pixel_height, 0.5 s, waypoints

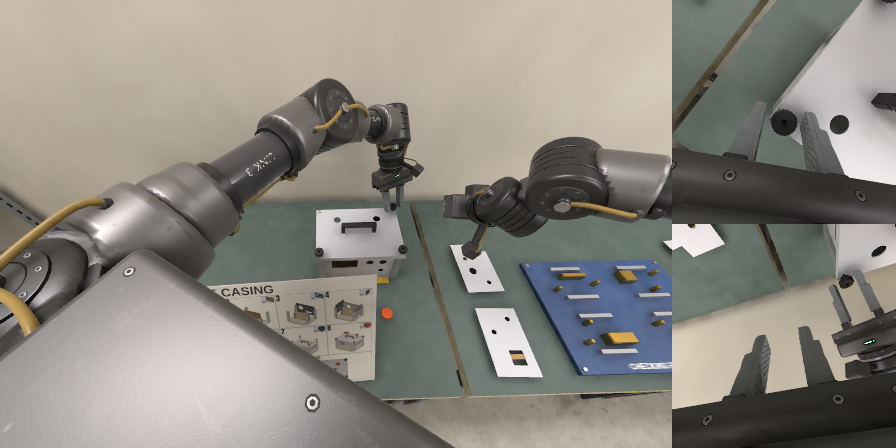R 282 445 404, 5 74 67, -100 0 8, 30. L 176 571 530, 17 94 -30, -88 0 -48, 36. Base. Camera 732, 0 78 63, 100 0 0

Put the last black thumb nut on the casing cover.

R454207287 L390192204502485502500 B500500500
